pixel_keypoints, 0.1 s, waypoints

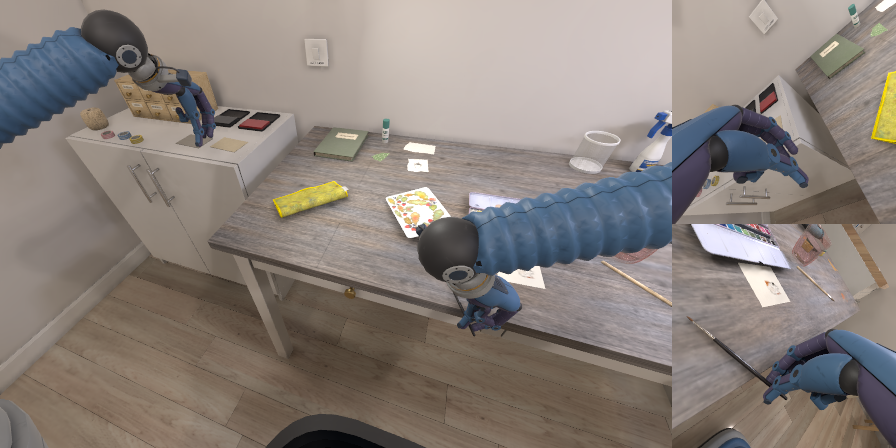R 248 183 538, -1 76 65, 100 -3 5, 2, tips 15 32 144, 24 48 142, 7 50 142, -9 36 58. L -318 -209 685, 5 73 68, -15 68 -72, 24, tips 15 -22 144, 23 -62 142, 6 -61 142, -9 -32 70. Camera 520, -5 -73 -68

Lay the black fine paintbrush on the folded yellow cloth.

R656570485628633489638632488t501510500i498495498m500495497r500500500 L345288500362373504369362496t500501499i500500500r500500500
